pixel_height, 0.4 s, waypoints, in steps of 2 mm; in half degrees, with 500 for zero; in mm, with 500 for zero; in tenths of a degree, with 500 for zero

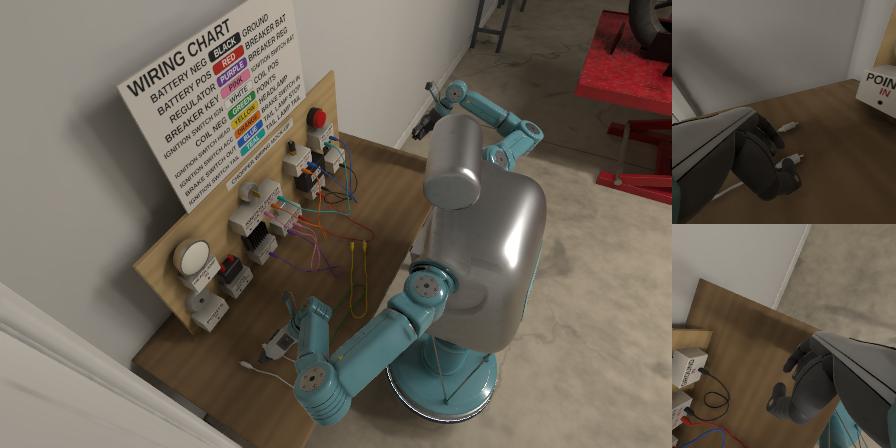R 228 960 1174, -78 41 -48, 17 87 47, 10, tips 17 29 107, 18 65 108, 7 43 74. L -274 1107 432, -49 82 29, 49 -1 87, 10, tips 18 -29 106, 17 -65 108, 6 -44 74. Base. Camera 1927, -5 78 62, 100 6 0

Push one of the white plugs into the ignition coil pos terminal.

R411136483500500500501t501499500i500500500m500500499 L267347399500498501499t500501500i500500500m500500499
